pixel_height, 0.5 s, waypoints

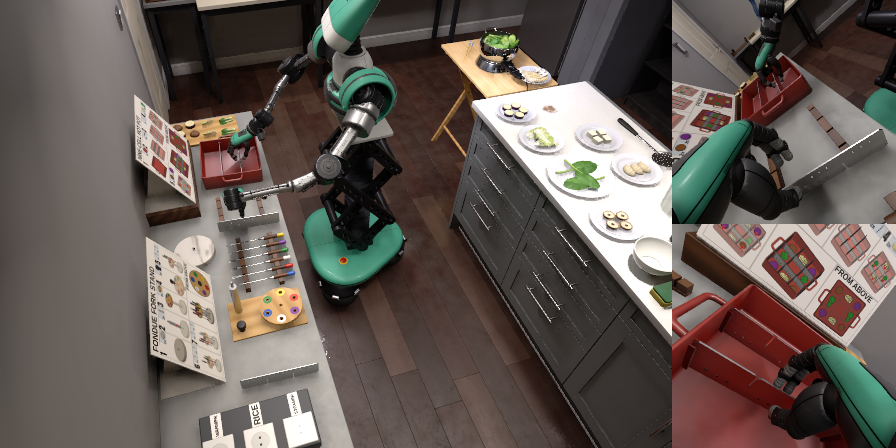R -419 1384 1656, -12 99 -3, -98 -13 -18, 20, tips 15 29 125, 24 64 125, 6 64 125, -10 40 64, -22 40 57. L -351 1313 1268, -3 99 12, 23 12 -97, 32, tips 15 -23 125, 23 -70 125, 6 -70 125, -10 -40 66, -22 -39 60. Base. Camera 1435, 0 74 67, 100 0 0

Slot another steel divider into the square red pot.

R232136127500493510504t500498500i500503500m500502500r500500502l501500502 L241209123500500500499t500499500i500500500m500501500r500500500l501500500 B500500500
